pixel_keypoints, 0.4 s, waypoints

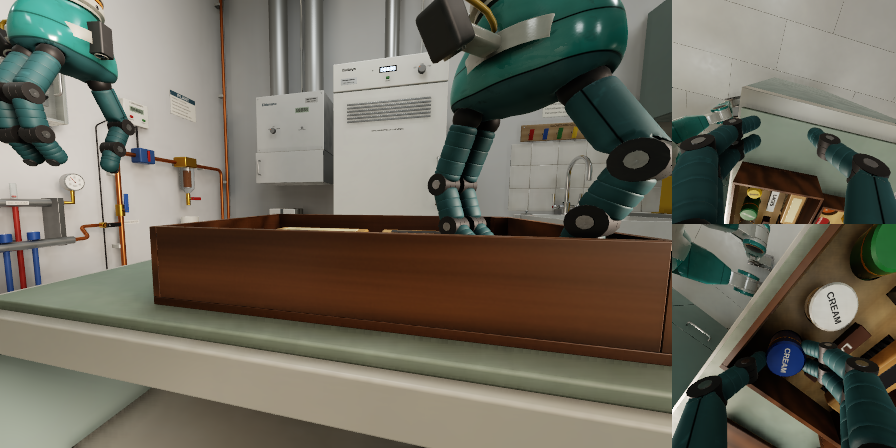R 122 11 171, 2 100 5, -49 -3 87, 36, tips 0 -27 145, 12 26 147, -12 27 147. L -282 -76 283, 0 100 9, 5 -9 99, 51, tips 0 35 146, 12 -33 147, -12 -33 147. Base. Camera 945, 0 -100 -9

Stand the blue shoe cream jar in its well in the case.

R682251500719532543650523467t500511497i500491498m500491498 L235223500277403507204384491t500500500i500500500m500500500 B500500500
